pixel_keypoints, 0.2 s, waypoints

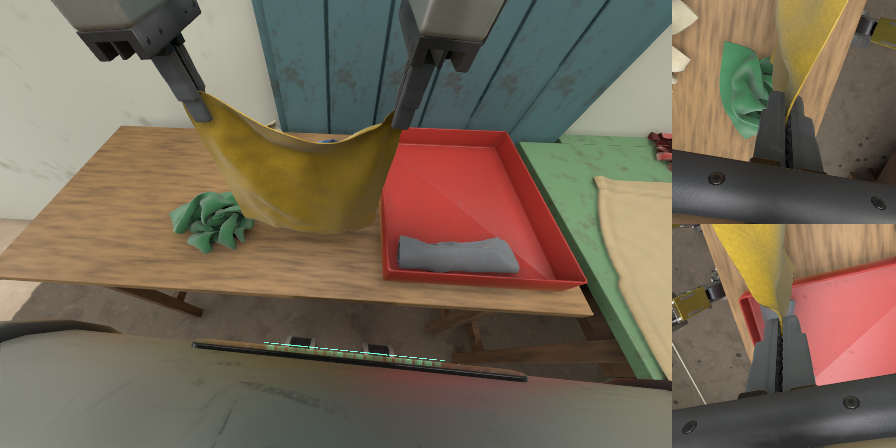R 79 -130 268, -7 52 85, 6 -85 53, 2. L -166 -142 276, 6 53 84, -6 85 -53, 2. Base. Head 5 58. Camera 1268, 0 -53 -85

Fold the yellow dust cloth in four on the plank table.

R618123495569346493566326502 L275120496360331502365319494 B500500500
